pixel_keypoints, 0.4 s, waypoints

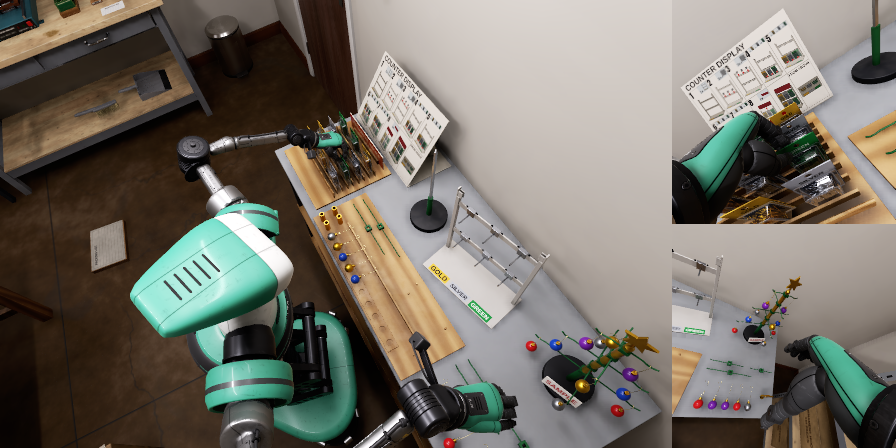R 254 335 779, 13 50 86, 98 -17 -5, 96, tips 15 -12 123, 21 106 124, 4 106 125, -13 107 122, -28 104 102. L 20 -240 1527, 34 51 79, -86 51 5, 0, tips 15 -42 124, 23 -54 125, 7 -53 125, -9 -40 60, -20 -39 55. Base. Camera 1301, -13 -50 -86

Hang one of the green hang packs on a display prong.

R644751500 L493366495t501487495i499505498m499507497r499499497l500499498
